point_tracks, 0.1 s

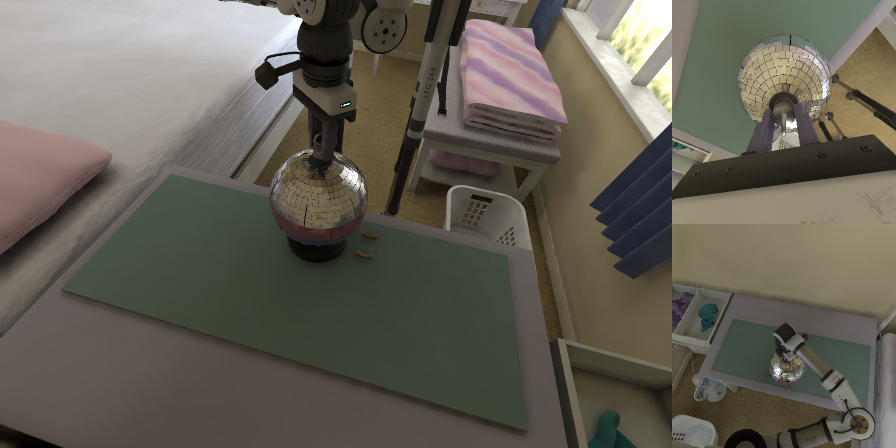R -25 -135 547, -6 64 76, -56 -66 51, 29. Base. Camera 604, 7 -64 -76
0: (323.0, 77.3, 0.456)
1: (328.1, 153.3, 0.535)
2: (313.2, 138.6, 0.559)
base: (0.000, 0.000, 0.000)

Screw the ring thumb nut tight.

0: (322.9, 77.2, 0.456)
1: (330.7, 155.8, 0.531)
2: (310.9, 136.2, 0.563)
